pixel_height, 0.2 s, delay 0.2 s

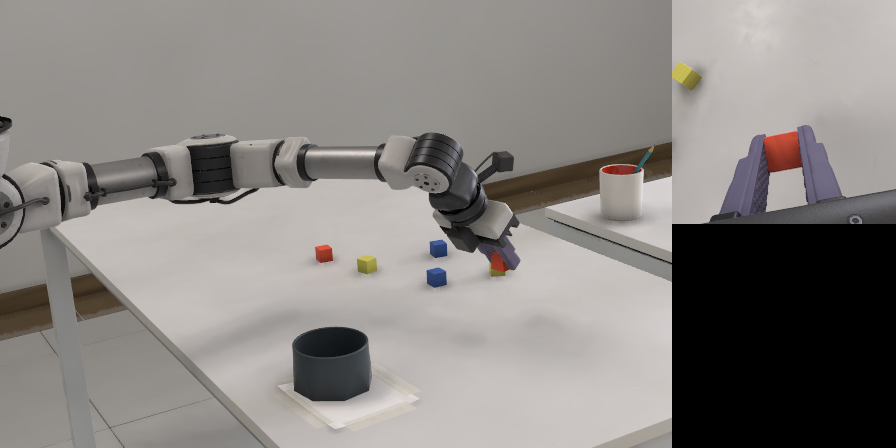R 210 544 1483, 46 79 41, 67 0 -74, 23. Camera 638, -2 30 95, 100 7 0

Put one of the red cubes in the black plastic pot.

R454253125500514501478
